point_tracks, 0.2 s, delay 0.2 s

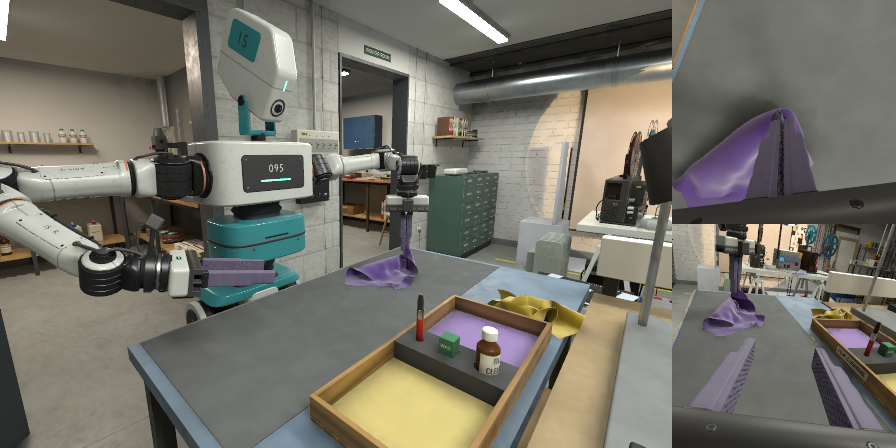R -145 93 640, 87 7 48, 47 17 -87, 64. L 223 73 1044, 1 98 20, 99 1 -11, 2. Base. Camera 364, -1 -98 -20
0: (196.1, 270.4, 0.582)
1: (256.2, 264.1, 0.676)
2: (267.7, 276.8, 0.603)
10: (405.4, 209.0, 1.020)
11: (407.6, 245.8, 1.043)
12: (400.7, 245.7, 1.045)
base: (0.000, 0.000, 0.000)

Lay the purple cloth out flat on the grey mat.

0: (196.1, 270.3, 0.582)
1: (256.2, 264.1, 0.676)
2: (267.7, 276.7, 0.603)
10: (404.7, 209.0, 1.026)
11: (406.5, 245.8, 1.046)
12: (400.4, 245.2, 1.054)
